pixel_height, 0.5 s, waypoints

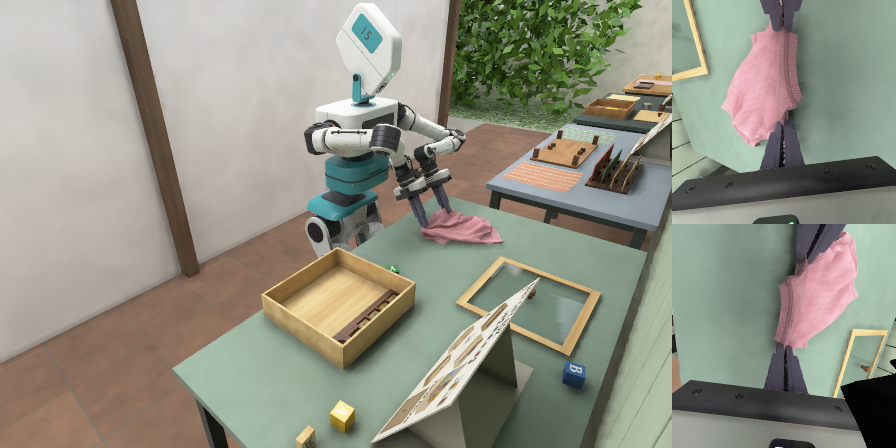R 326 744 1342, 37 86 -35, 63 -51 -59, 3. L 445 746 1450, 40 86 -32, -67 51 54, 3. Base. Camera 801, -1 48 88, 100 3 0

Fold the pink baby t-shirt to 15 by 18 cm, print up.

R407224029506500507498 L431212028506500507498 B500500500
